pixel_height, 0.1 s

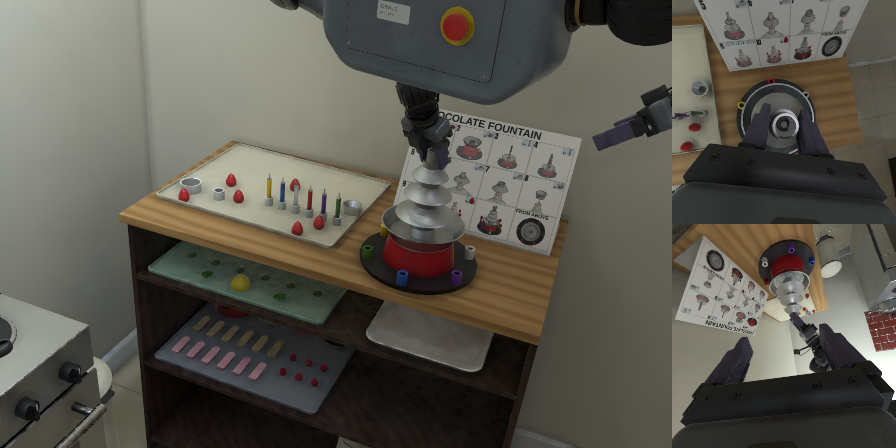R 542 432 1178, -58 64 50, -65 1 -76, 94. L 261 594 1389, 34 86 37, 73 0 -68, 38. Base. Camera 861, 4 49 87, 100 -7 0

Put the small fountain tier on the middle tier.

R612133429 L433160262500500501530 B500500500
